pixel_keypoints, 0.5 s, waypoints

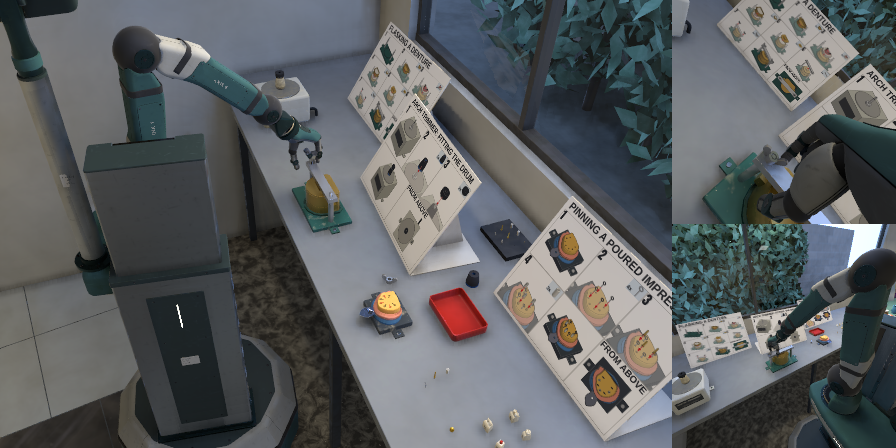R -81 -171 1748, 0 75 66, 86 -33 39, 29, tips 15 17 125, 14 79 125, 6 43 74. Base. Camera 1940, 0 -75 -66

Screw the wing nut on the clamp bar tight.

R465354497459412498473405497t500499500i502494500m500500499 B500500500
